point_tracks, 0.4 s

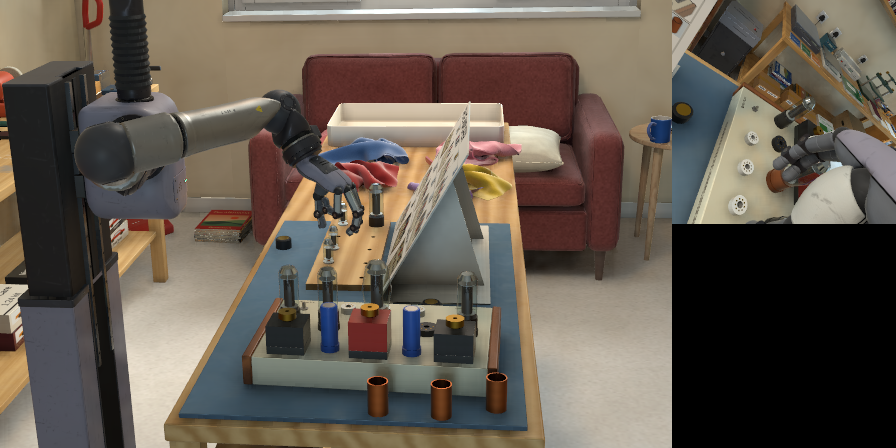R 2 1 1689, 4 95 32, 81 16 -57, 46, tips 12 10 104, 20 69 105, 5 68 105, -8 34 55. Base. Camera 718, -3 -95 -31
0: (333.3, 150.4, 1.652)
1: (319.8, 220.3, 1.708)
2: (353.2, 226.8, 1.671)
3: (0.012, 0.010, 0.104)
4: (0.020, 0.069, 0.105)
5: (0.005, 0.068, 0.105)
6: (-0.008, 0.034, 0.055)
base: (0.000, 0.000, 0.000)

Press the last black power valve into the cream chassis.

0: (344.9, 133.9, 1.756)
1: (329.3, 201.1, 1.807)
2: (364.7, 205.1, 1.780)
3: (0.013, 0.010, 0.104)
5: (0.005, 0.069, 0.105)
